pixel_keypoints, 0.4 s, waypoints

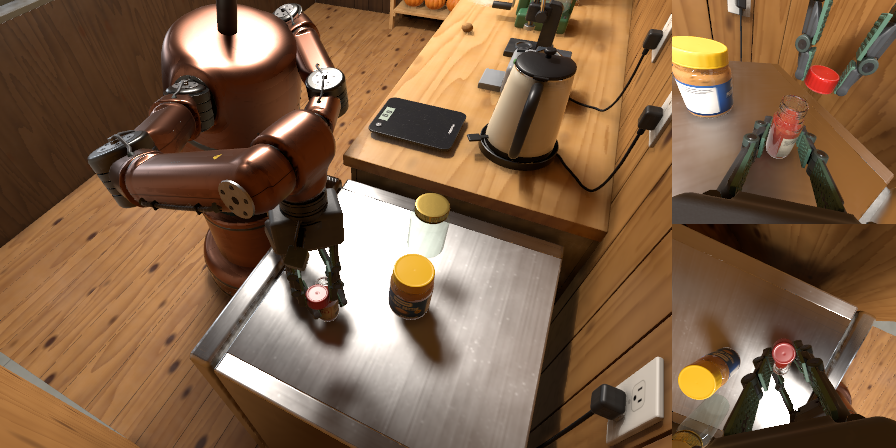R -31 107 656, 6 73 68, -98 18 -10, 38. L -18 143 752, 44 87 -22, -89 38 -27, 41. Camera 704, -5 -65 -76

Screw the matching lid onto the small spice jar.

R475487579498562561473575556 L463528500478622503501605498
